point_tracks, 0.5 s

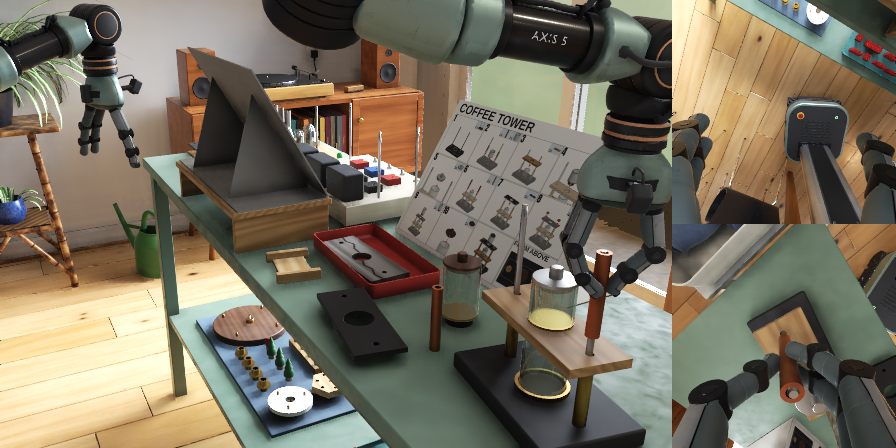R 286 60 729, -4 93 37, -99 -10 14, 3, tips 0 -10 145, 12 9 146, -12 11 146. L -425 -133 1289, 0 93 36, 77 23 -60, 126, tips 0 75 145, 12 -74 147, -12 -74 147. Base. Camera 525, 0 -93 -36
0: (625.7, 171.8, 0.685)
1: (614.7, 280.8, 0.727)
2: (591.8, 278.3, 0.730)
3: (0.000, -0.010, 0.145)
4: (0.012, 0.009, 0.146)
5: (-0.012, 0.011, 0.146)
10: (102.0, 88.3, 1.247)
11: (132.8, 158.9, 1.246)
12: (88.3, 146.1, 1.333)
13: (0.000, 0.075, 0.145)
14: (0.012, -0.074, 0.147)
15: (-0.012, -0.074, 0.147)
base: (0.000, 0.000, 0.000)

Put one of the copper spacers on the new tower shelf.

0: (621.5, 191.9, 0.693)
1: (609.4, 298.4, 0.735)
2: (590.1, 296.3, 0.738)
3: (0.000, 0.001, 0.139)
4: (0.012, 0.002, 0.143)
5: (-0.012, -0.002, 0.140)
10: (102.0, 88.3, 1.247)
11: (132.8, 158.8, 1.246)
12: (88.3, 146.2, 1.333)
